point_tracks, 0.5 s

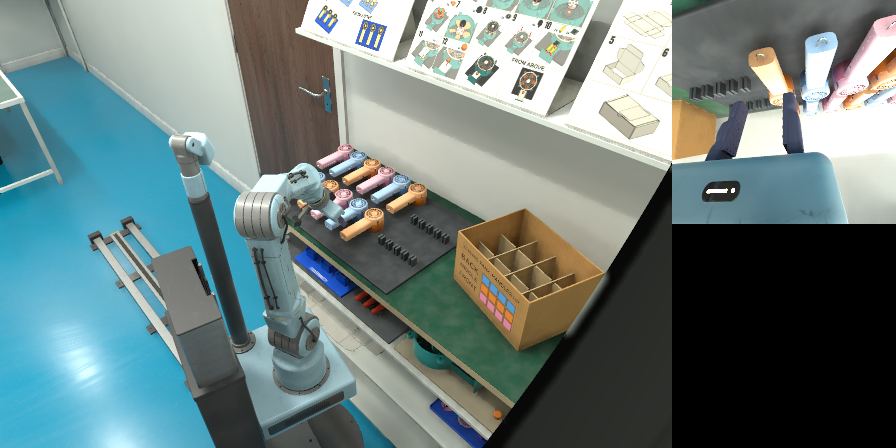R -10 -25 1565, 43 48 77, -63 -45 63, 43. Base. Camera 1085, -7 -78 -63
0: (313.7, 194.2, 1.473)
1: (338.4, 219.4, 1.545)
2: (325.5, 210.2, 1.585)
base: (0.000, 0.000, 0.000)

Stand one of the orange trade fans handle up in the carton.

0: (314.8, 202.5, 1.491)
1: (339.1, 227.0, 1.564)
2: (326.3, 217.7, 1.603)
